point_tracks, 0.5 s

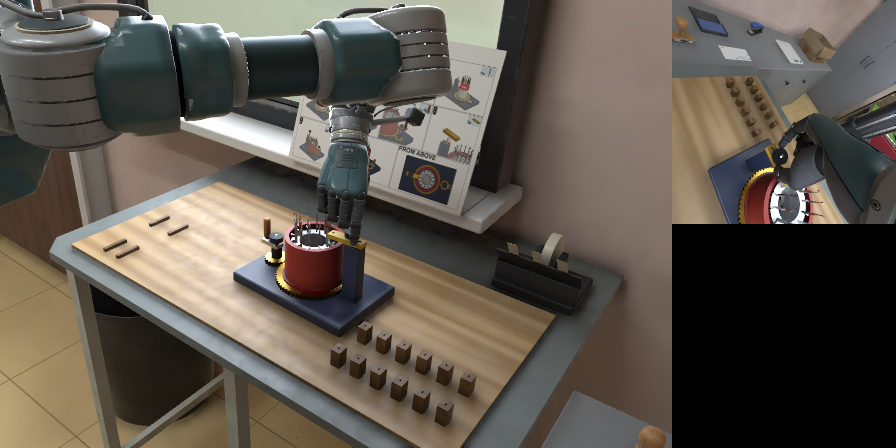R 26 10 973, -4 88 48, -10 48 -87, 15, tips 11 27 124, 20 69 125, 6 45 69, -10 41 62, -22 41 56. Base. Camera 636, 4 -88 -48
0: (354.9, 160.5, 0.915)
1: (351.9, 224.0, 0.988)
2: (350.3, 234.5, 0.957)
3: (0.011, 0.027, 0.124)
4: (0.020, 0.069, 0.125)
5: (0.006, 0.045, 0.069)
6: (-0.010, 0.041, 0.062)
7: (-0.022, 0.041, 0.056)
base: (0.000, 0.000, 0.000)

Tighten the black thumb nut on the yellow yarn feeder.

0: (354.7, 160.5, 0.915)
1: (351.3, 226.1, 0.982)
2: (350.4, 232.2, 0.964)
3: (0.010, 0.047, 0.122)
4: (0.024, 0.049, 0.121)
